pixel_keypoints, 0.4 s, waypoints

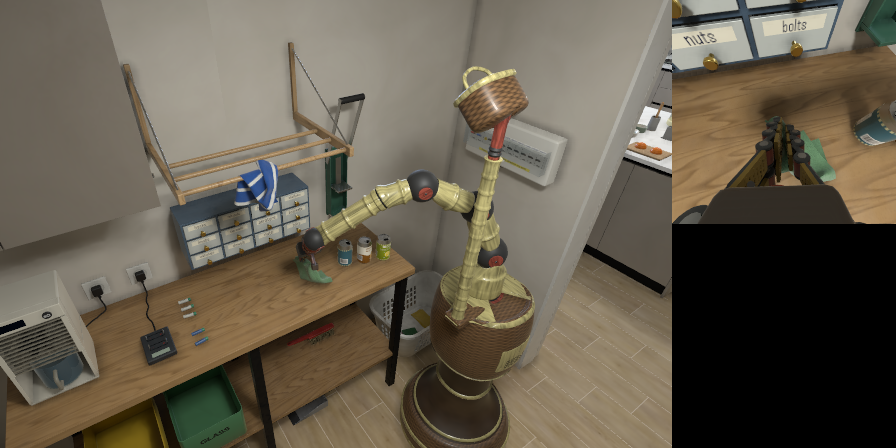R -138 134 1731, -23 29 93, 93 -23 30, 4. Camera 2130, 0 -82 -57

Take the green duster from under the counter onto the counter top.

R455573510448582508450581506
